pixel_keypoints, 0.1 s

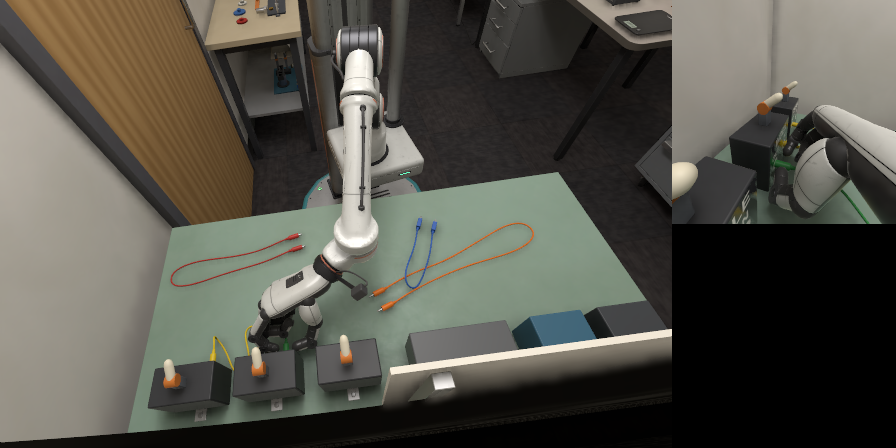R -108 271 687, -8 93 35, -98 -2 -19, 11, tips 25 44 155, 25 89 157, 9 62 105, -14 57 94, -31 55 85. Base. Camera 748, -9 -56 -82

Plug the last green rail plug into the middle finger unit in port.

R446599472457668486440672480t500499500i500501500m500500500r500500500l500500500 B500500500
